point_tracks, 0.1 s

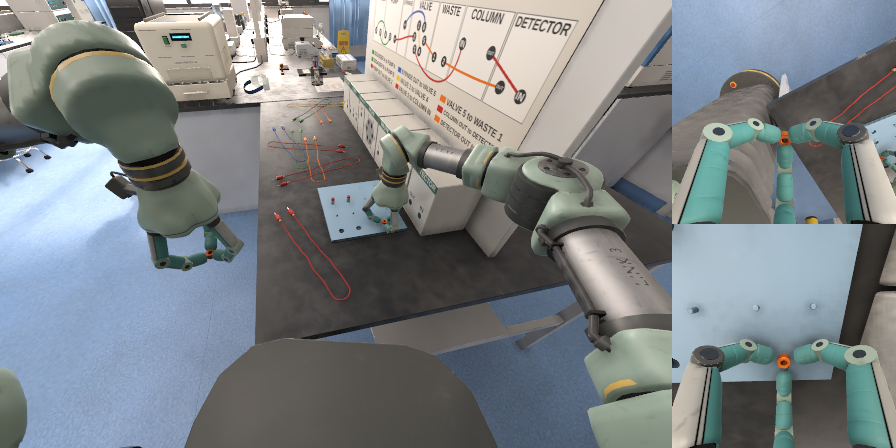R 141 -1 707, 0 70 71, 94 23 -23, 25, tips 0 -20 133, 18 10 132, -17 10 132. L -194 51 380, 0 70 71, -24 -69 68, 11, tips 0 14 132, 11 -6 132, -13 -6 132. Base. Head 3 45. Camera 1333, 0 -70 -71
0: (390.1, 189.4, 0.621)
1: (375.9, 220.8, 0.712)
2: (391.1, 224.3, 0.702)
3: (0.000, -0.020, 0.133)
4: (0.018, 0.010, 0.132)
5: (-0.017, 0.010, 0.132)
10: (174.9, 195.0, 0.295)
11: (211.9, 247.8, 0.391)
12: (209.6, 263.6, 0.369)
13: (0.000, 0.014, 0.132)
14: (0.011, -0.006, 0.132)
15: (-0.013, -0.006, 0.132)
base: (0.000, 0.000, 0.000)
head: (0.053, 0.785)

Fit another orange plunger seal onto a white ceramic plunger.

0: (389.7, 189.2, 0.623)
1: (375.5, 220.5, 0.713)
2: (390.9, 224.1, 0.703)
3: (0.000, -0.021, 0.133)
4: (0.018, 0.010, 0.133)
5: (-0.018, 0.010, 0.132)
10: (175.0, 195.0, 0.295)
11: (211.8, 248.6, 0.390)
12: (209.7, 262.7, 0.370)
13: (0.000, 0.012, 0.132)
14: (0.010, -0.006, 0.131)
15: (-0.011, -0.006, 0.132)
